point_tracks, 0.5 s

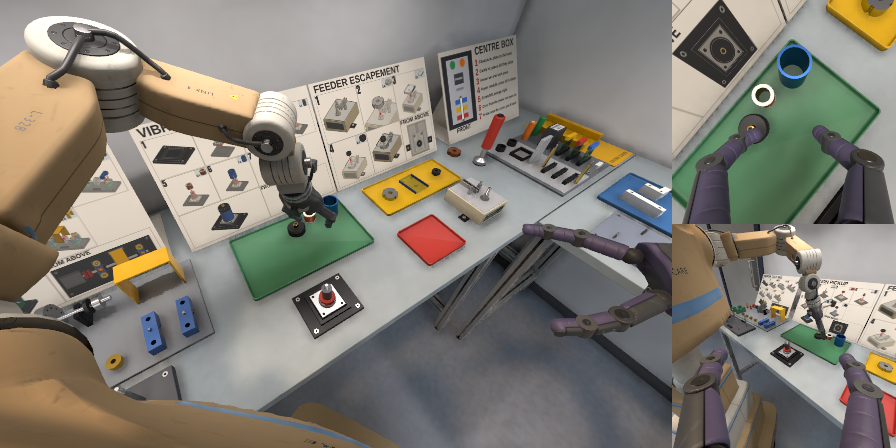R 260 58 337, -93 0 36, 27 -67 69, 126, tips 0 -74 146, 0 74 147. L -59 -9 666, 11 37 92, 96 21 -19, 59, tips 0 41 147, 0 -34 147. Base. Camera 549, 0 -68 -74
0: (683.0, 277.7, 0.294)
1: (565.7, 325.7, 0.287)
2: (533.6, 229.2, 0.387)
3: (0.000, -0.074, 0.146)
4: (0.000, 0.074, 0.147)
10: (299.4, 196.1, 0.556)
11: (326.1, 222.4, 0.659)
12: (295.5, 215.9, 0.674)
13: (0.000, 0.041, 0.147)
14: (0.000, -0.034, 0.147)
base: (0.000, 0.000, 0.000)

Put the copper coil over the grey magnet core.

10: (297.5, 182.6, 0.602)
11: (319.5, 207.3, 0.709)
12: (295.4, 203.5, 0.719)
13: (0.000, 0.034, 0.146)
14: (0.000, -0.028, 0.146)
